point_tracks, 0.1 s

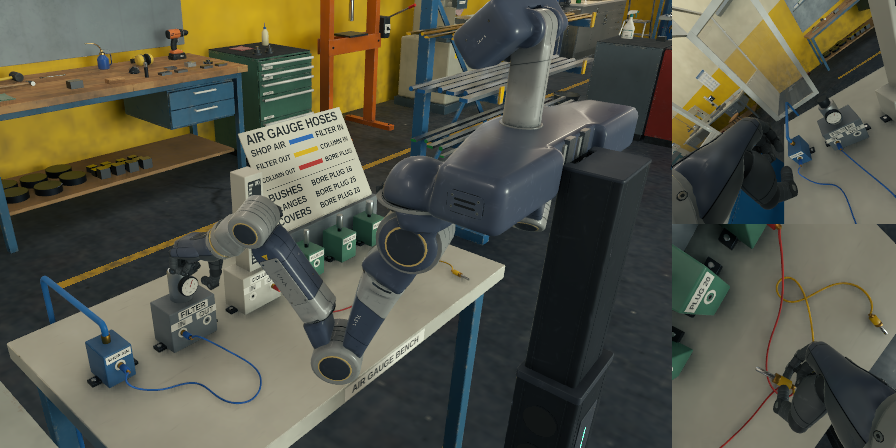R 122 111 1585, -58 79 -19, 46 50 73, 1, tips 17 35 105, 19 57 107, 7 45 63, -10 42 56, -22 42 51. L -266 107 1105, -23 81 53, 82 46 -34, 12, tips 17 -28 107, 18 -66 108, 7 -44 74, -10 -40 66, -21 -39 59. Base. Camera 850, 1 -90 -43
0: (404.7, 228.9, 1.607)
1: (378.5, 262.3, 1.577)
2: (381.6, 265.8, 1.592)
3: (0.017, 0.035, 0.105)
4: (0.019, 0.057, 0.107)
5: (0.007, 0.045, 0.063)
6: (-0.010, 0.042, 0.056)
7: (-0.022, 0.042, 0.051)
10: (201.7, 228.2, 1.041)
11: (201.0, 283.6, 1.100)
12: (188.4, 275.2, 1.111)
13: (0.017, -0.028, 0.107)
14: (0.018, -0.066, 0.108)
15: (0.007, -0.044, 0.074)
16: (-0.010, -0.040, 0.066)
17: (-0.021, -0.039, 0.059)
base: (0.000, 0.000, 0.000)

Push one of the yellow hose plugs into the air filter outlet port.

0: (404.8, 228.9, 1.607)
1: (378.6, 262.3, 1.577)
2: (381.6, 265.7, 1.592)
3: (0.020, 0.051, 0.096)
4: (0.022, 0.041, 0.097)
5: (0.007, 0.045, 0.062)
6: (-0.010, 0.043, 0.056)
7: (-0.021, 0.042, 0.051)
10: (201.8, 228.2, 1.041)
11: (201.0, 283.6, 1.100)
12: (188.5, 275.3, 1.111)
